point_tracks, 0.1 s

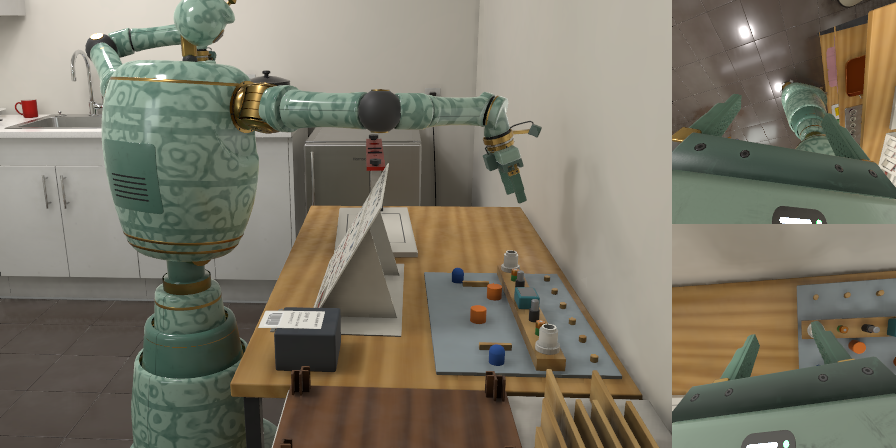R 427 -74 1654, 35 89 30, 9 29 -95, 72. L -427 -393 2200, 2 96 28, 83 14 -54, 110. Base. Camera 609, -2 -96 -28
0: (500.1, 145.7, 1.618)
1: (508.0, 187.3, 1.698)
2: (520.9, 196.9, 1.610)
10: (197.3, 60.1, 2.167)
11: (215.3, 99.8, 2.165)
12: (185.6, 98.1, 2.235)
base: (0.000, 0.000, 0.000)

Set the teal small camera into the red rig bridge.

0: (500.6, 146.2, 1.615)
1: (508.4, 187.7, 1.695)
2: (521.3, 197.5, 1.608)
10: (197.2, 59.6, 2.163)
11: (215.2, 99.5, 2.161)
12: (185.5, 97.6, 2.232)
base: (-0.025, -0.018, -0.046)
